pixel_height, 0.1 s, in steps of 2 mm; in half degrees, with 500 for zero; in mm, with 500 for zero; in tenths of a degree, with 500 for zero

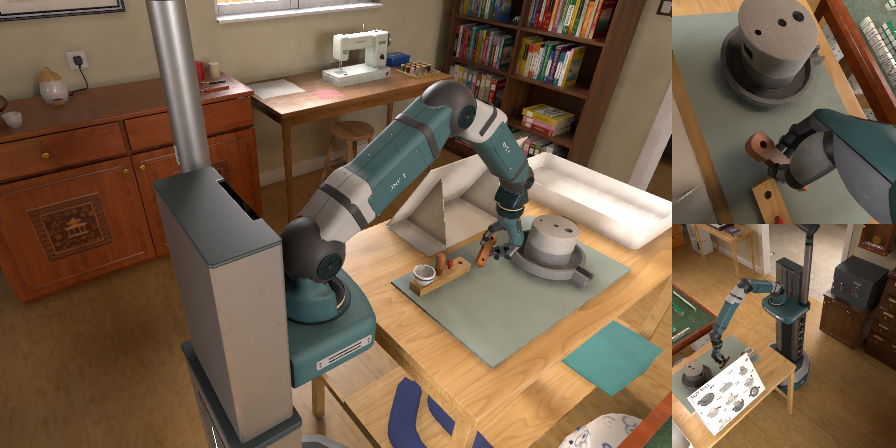R 421 723 976, -46 82 34, 74 57 -36, 17, tips 16 31 124, 22 62 125, 4 64 125. Base. Camera 1593, 1 56 83, 100 -1 0

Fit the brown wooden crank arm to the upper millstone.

R491239437503473489485t502520494i499486495m500494498 B500500500
